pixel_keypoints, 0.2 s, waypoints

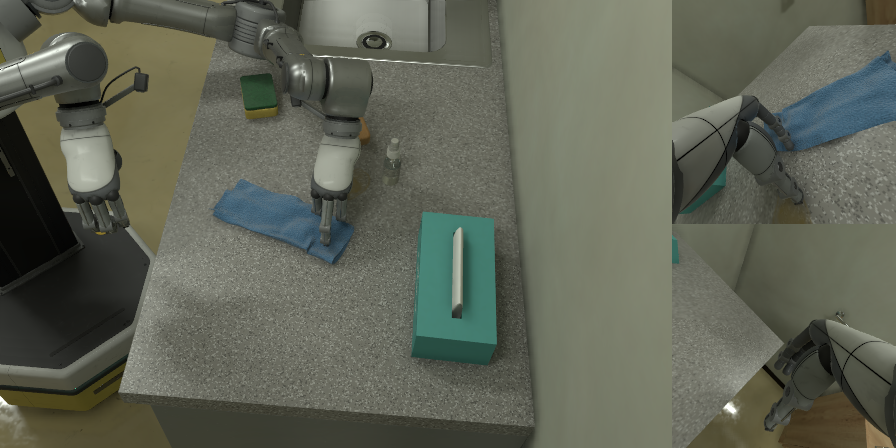R -327 -14 1054, -2 60 80, 18 79 -59, 58, tips 8 -12 132, 25 62 135, 7 61 135, -11 62 132. L -15 -24 1244, 2 60 80, 18 -79 59, 77, tips 9 10 133, 24 -51 131, 6 -114 134, -11 -54 128. Camera 1003, 2 -59 -81

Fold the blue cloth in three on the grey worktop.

R263405500283454501282518499t500500500i500500500m500500500 L489409495495443497485510496t500499500i500500500m500501501r500500499
